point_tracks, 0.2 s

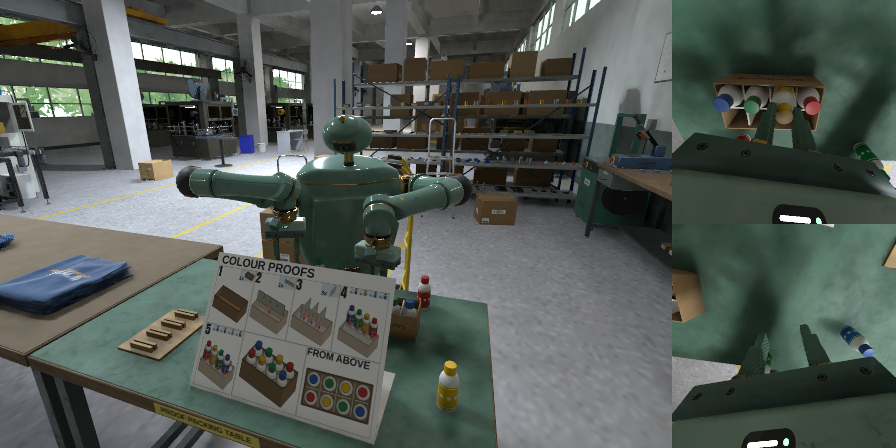R -140 102 1021, 1 95 31, -100 3 -6, 45. L 108 170 935, 1 95 31, -86 -15 49, 22. Base. Camera 1432, -1 -95 -31
0: (284.4, 218.7, 0.983)
1: (297.8, 257.7, 1.023)
2: (275.4, 258.4, 1.019)
10: (376.8, 244.9, 0.898)
11: (368.5, 285.0, 0.946)
12: (382.7, 288.8, 0.925)
base: (0.000, 0.000, 0.000)

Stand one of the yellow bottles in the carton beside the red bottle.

10: (376.8, 246.9, 0.900)
11: (369.3, 287.0, 0.947)
12: (381.9, 290.4, 0.928)
